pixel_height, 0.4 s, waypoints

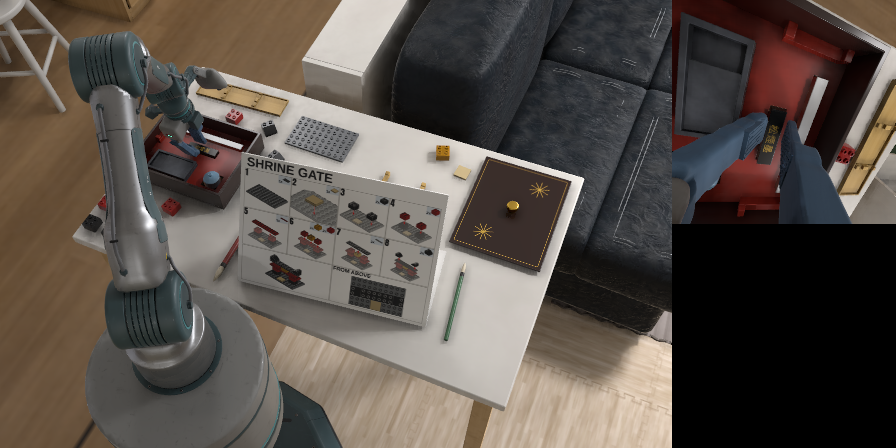R -433 1338 1176, 7 98 19, 41 -20 89, 22. Base. Camera 1376, -6 82 56, 100 7 0

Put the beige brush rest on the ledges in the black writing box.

R197120095499500500540 B500500500
